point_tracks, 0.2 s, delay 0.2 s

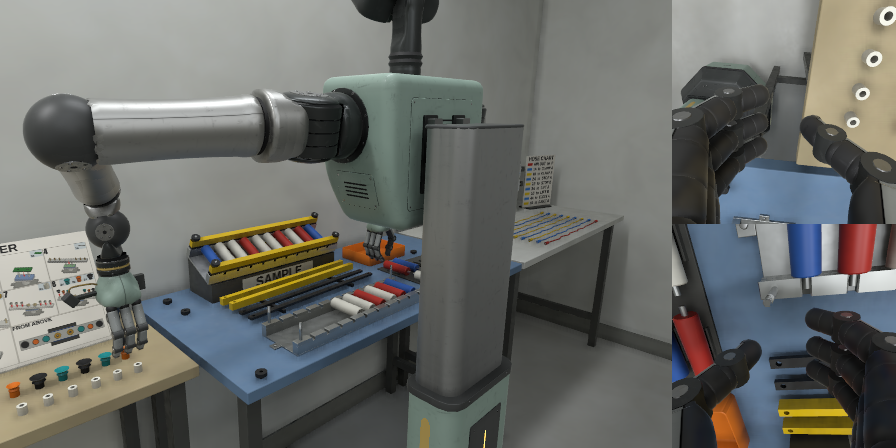R 156 100 1552, 7 95 30, -74 25 -62, 34, tips 0 -27 145, 23 24 146, 0 25 146, -23 24 147. L -425 237 925, 4 98 19, -69 -11 72, 24, tips 0 22 145, 23 -20 147, 0 -20 147, -23 -20 147. Base. Camera 579, 0 -97 -23
0: (379.7, 218.6, 1.517)
1: (386.6, 250.4, 1.569)
2: (375.7, 255.0, 1.535)
3: (0.000, -0.027, 0.145)
4: (0.023, 0.024, 0.146)
5: (0.000, 0.025, 0.146)
6: (-0.023, 0.024, 0.147)
10: (115.2, 284.3, 0.902)
11: (119.3, 338.1, 0.941)
12: (127.2, 344.6, 0.910)
13: (0.000, 0.022, 0.145)
14: (0.023, -0.020, 0.147)
15: (0.000, -0.020, 0.147)
16: (-0.023, -0.020, 0.147)
base: (0.000, 0.000, 0.000)

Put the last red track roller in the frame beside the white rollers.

0: (392.4, 219.3, 1.621)
1: (397.7, 249.5, 1.671)
2: (387.6, 253.3, 1.638)
3: (0.000, -0.026, 0.145)
4: (0.023, 0.024, 0.147)
10: (115.2, 284.3, 0.902)
11: (119.3, 338.1, 0.941)
12: (127.2, 344.7, 0.910)
